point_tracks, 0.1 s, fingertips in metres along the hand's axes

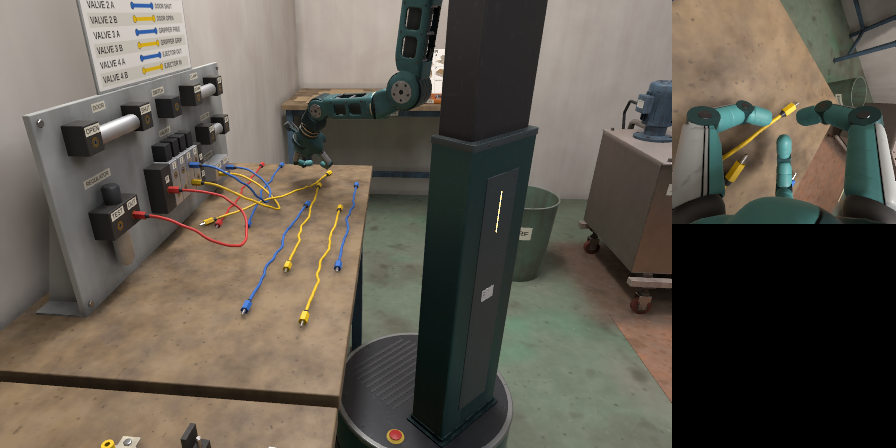R -57 -199 1481, 20 42 88, 94 -35 -4, 32, tips 0 -24 136, 21 12 137, -21 12 137. Base. Camera 1290, -2 -91 -42
0: (307.8, 139.0, 1.375)
1: (309.7, 163.7, 1.482)
2: (324.8, 158.0, 1.480)
3 thumb: (0.000, -0.024, 0.136)
4 index: (0.021, 0.012, 0.137)
5 middle: (-0.021, 0.012, 0.137)
base: (0.000, 0.000, 0.000)

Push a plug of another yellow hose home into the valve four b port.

0: (309.0, 141.9, 1.385)
1: (311.5, 166.1, 1.493)
2: (326.5, 160.4, 1.489)
3 thumb: (0.000, -0.024, 0.137)
5 middle: (-0.020, 0.012, 0.137)
